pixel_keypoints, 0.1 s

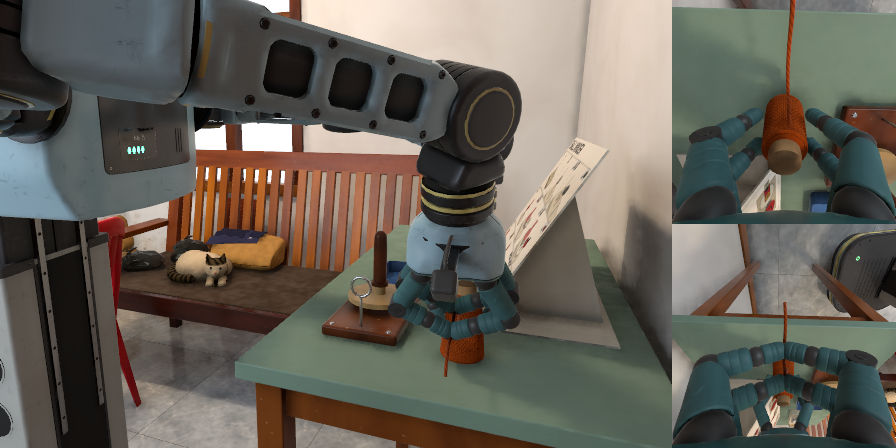R 115 104 476, 10 87 49, -95 -7 31, 0, tips 19 -5 108, 19 5 108, -19 5 108, -19 -5 108. L 166 114 627, 1 98 22, -94 -7 34, 43, tips 19 30 131, 19 -30 131, -19 -29 131, -19 30 131. Base. Camera 304, 0 -98 -21

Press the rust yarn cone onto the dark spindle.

Rt500513489i500481482m500482481r500518481 L632494500606626497648633502t500495500i500505500m500504500r500495500 B500500500
